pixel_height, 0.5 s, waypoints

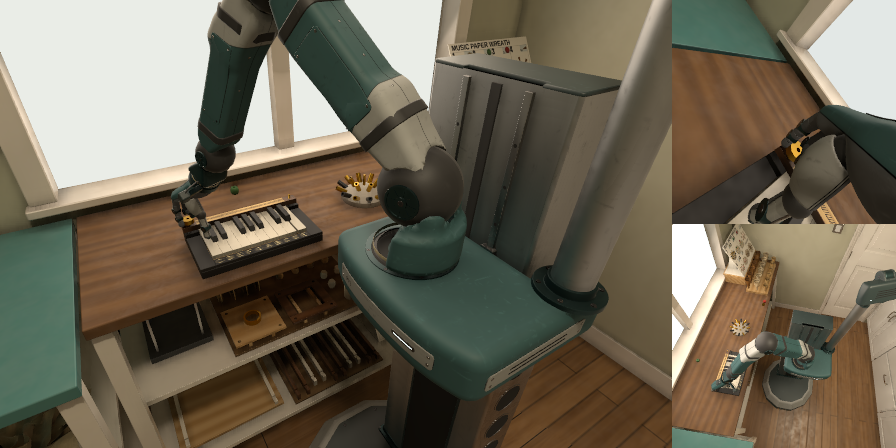R -338 504 781, 0 100 0, -82 0 58, 53, tips 15 -1 124, 17 91 126, 6 44 74. Base. Camera 574, 0 54 84, 100 0 0

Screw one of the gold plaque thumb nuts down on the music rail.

R202222070500506500504t500500500i497506498m500500500 B500500499
